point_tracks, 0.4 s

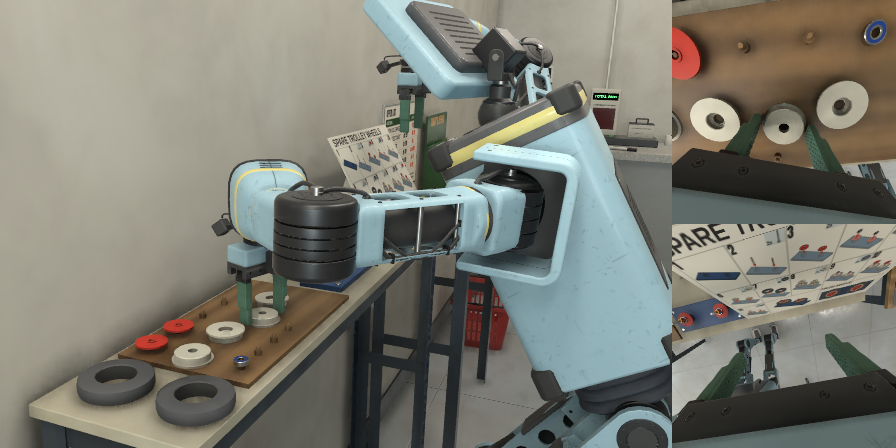R 179 -234 1522, -2 97 24, 38 -21 90, 110. L -122 145 1074, -3 97 25, 67 -17 72, 62. Base. Camera 421, 2 -97 -24
0: (413.3, 72.3, 1.493)
1: (402.8, 126.5, 1.464)
2: (417.6, 122.3, 1.581)
10: (261.7, 240.8, 1.045)
11: (279.8, 303.6, 1.104)
12: (243.0, 316.5, 1.045)
base: (0.000, 0.000, 0.000)

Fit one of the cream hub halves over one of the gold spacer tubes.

0: (413.3, 72.3, 1.493)
1: (402.9, 126.4, 1.464)
2: (417.7, 122.2, 1.581)
10: (261.7, 240.8, 1.045)
11: (271.1, 306.6, 1.089)
12: (252.3, 313.2, 1.059)
